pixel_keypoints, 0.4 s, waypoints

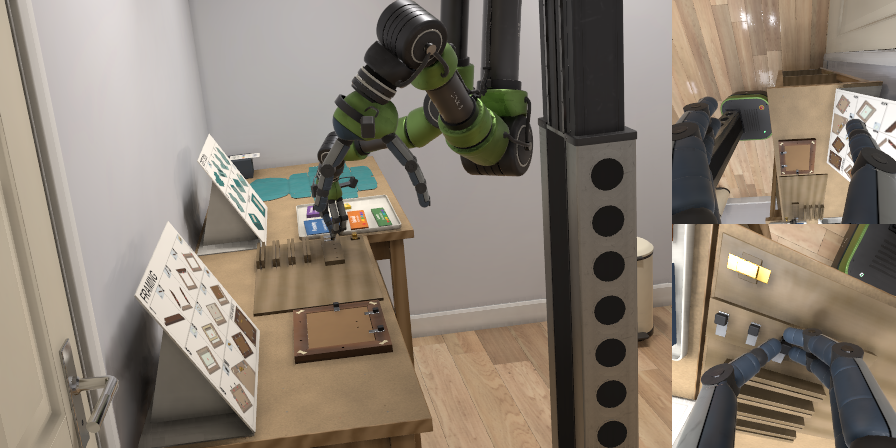R -4 16 2252, 14 95 28, 49 18 -85, 4, tips 0 -11 145, 12 8 145, -12 12 147. L 51 -37 1215, 9 96 26, -99 6 10, 126, tips 0 75 145, 12 -74 147, -12 -74 147. Base. Camera 1502, -11 -95 -28

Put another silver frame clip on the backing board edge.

R488447481492512479494515482t500503499i500500500m500495498 L528335500 B500500500
